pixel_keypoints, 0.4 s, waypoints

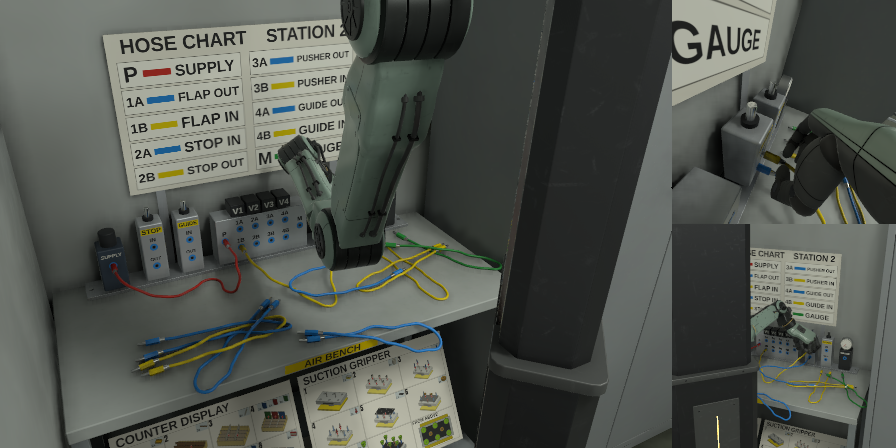R -1 -11 1428, -12 72 68, 92 -18 35, 6, tips 22 39 129, 24 74 131, 8 52 89, -14 48 79. Base. Camera 733, 0 -89 -46

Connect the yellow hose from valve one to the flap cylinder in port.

R507441496494498496506494498t500500500i500501500m500500500r500500500 B500500500
